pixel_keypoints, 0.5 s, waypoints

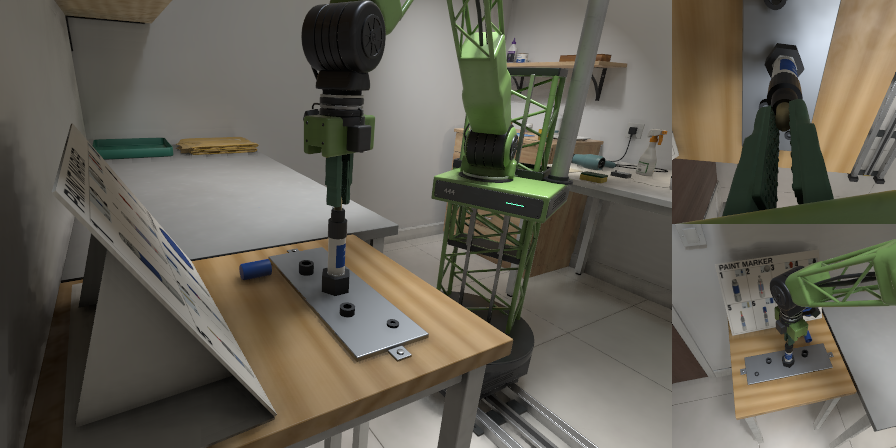R 3 -27 625, -3 94 33, 64 -24 73, 11. Base. Camera 1139, 3 -94 -34

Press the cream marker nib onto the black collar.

R504364504497481511505477498 B500500500
